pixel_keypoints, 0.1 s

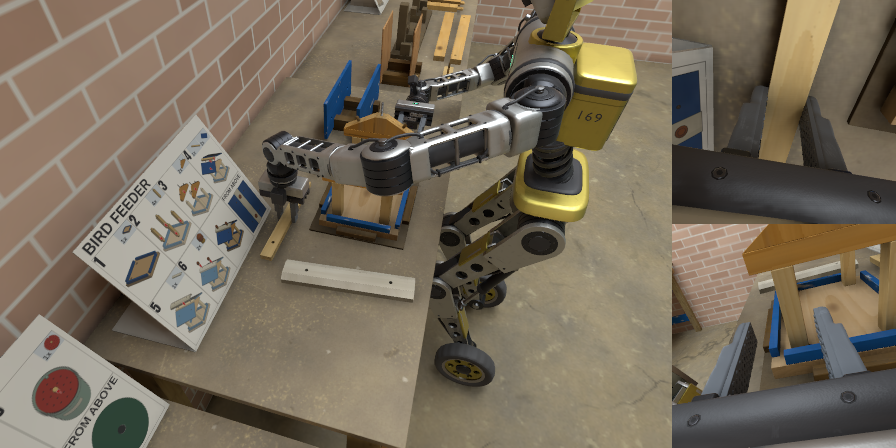R 203 -259 1197, -28 70 -66, -96 -20 20, 48. L -123 -21 1089, 0 69 72, 96 21 -20, 27. Base. Camera 794, 0 -69 -72

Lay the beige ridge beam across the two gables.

R578327500 L446421483453478487446475482 B500500500
